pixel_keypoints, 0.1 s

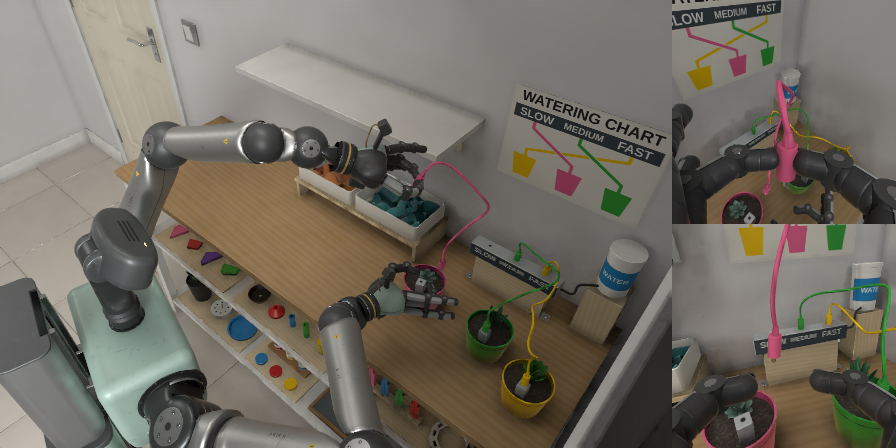R 202 121 1180, 84 -35 42, 54 55 -63, 36, tips 0 -28 129, 23 103 129, 0 26 131, -23 102 129. L 166 -84 1013, 93 24 27, 4 68 -73, 8, tips 0 15 128, 23 -77 145, 0 -10 130, -23 -77 145. Base. Camera 1107, -3 -74 -68

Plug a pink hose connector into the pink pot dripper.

R545610500578566502596591498t500499500i500500500m500500500r500500500 L527409500585439503583429497t500490494i500500500m500516490r500500500 B500500500
